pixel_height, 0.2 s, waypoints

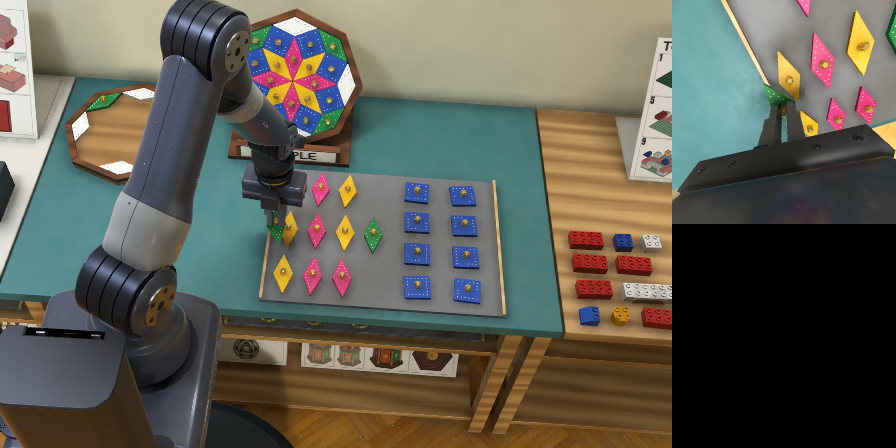R -70 1218 957, 0 100 0, 98 0 -18, 11. Base. Camera 1296, 3 79 61, 100 -4 0

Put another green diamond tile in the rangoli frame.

R251206078500492500489 B500500500
